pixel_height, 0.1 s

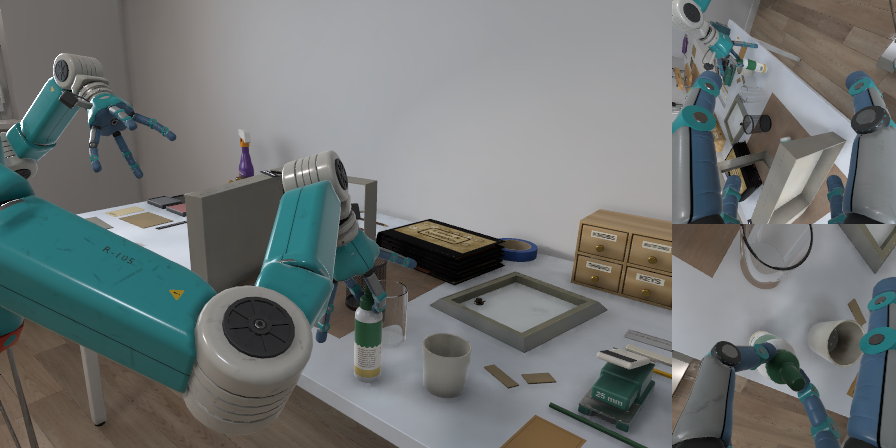R 51 336 699, 36 90 24, 55 0 -84, 21, tips 0 -19 122, 90 0 114, 0 15 123, -90 0 114. L -371 154 954, 62 64 -46, -75 29 -59, 126, tips 0 73 123, 73 0 123, 0 -73 123, -73 0 123. Camera 464, 0 29 96, 100 0 0

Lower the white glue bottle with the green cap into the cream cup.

R368301129500500500486t500514492i495500503m500478487r505500503 L134150310
